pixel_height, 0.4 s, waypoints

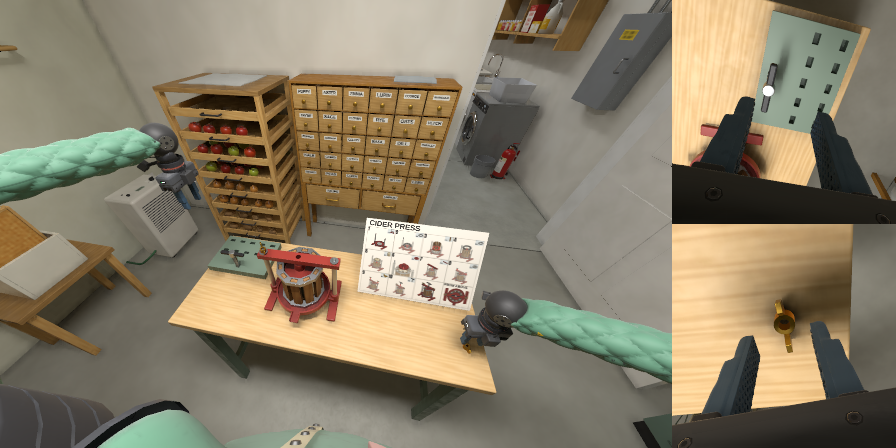R 430 748 279, 0 100 0, 100 0 -9, 41. L -490 451 617, 0 100 0, 18 0 98, 45. Camera 803, 0 67 74, 100 0 0

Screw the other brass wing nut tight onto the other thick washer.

R466344015 L191200351
